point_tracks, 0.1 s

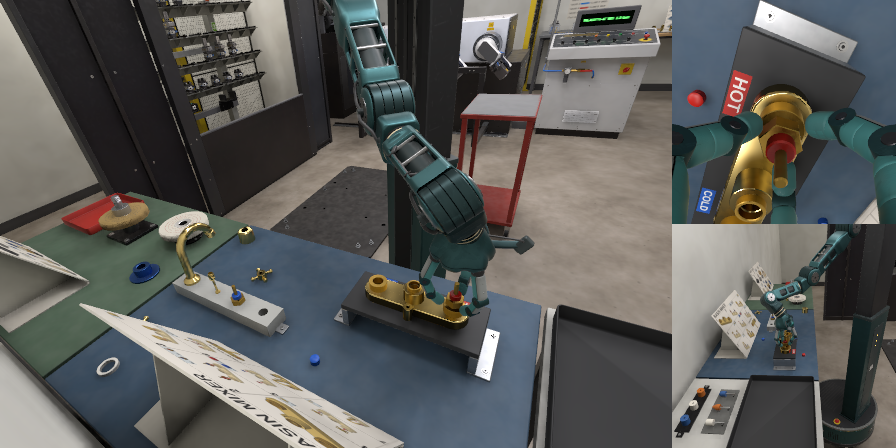R 214 132 587, 10 84 53, -63 47 -62, 36, tips 0 -26 152, 23 13 152, -23 13 152. Base. Camera 568, -10 -84 -54
0: (461.5, 242.6, 0.523)
1: (460.6, 287.6, 0.604)
2: (447.7, 306.5, 0.569)
3: (0.000, -0.026, 0.152)
4: (0.023, 0.013, 0.152)
5: (-0.023, 0.013, 0.152)
base: (0.000, 0.000, 0.000)

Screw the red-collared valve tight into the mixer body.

0: (462.2, 242.4, 0.522)
1: (458.0, 285.7, 0.607)
2: (451.1, 307.2, 0.566)
3: (0.000, -0.027, 0.153)
5: (-0.022, 0.012, 0.152)
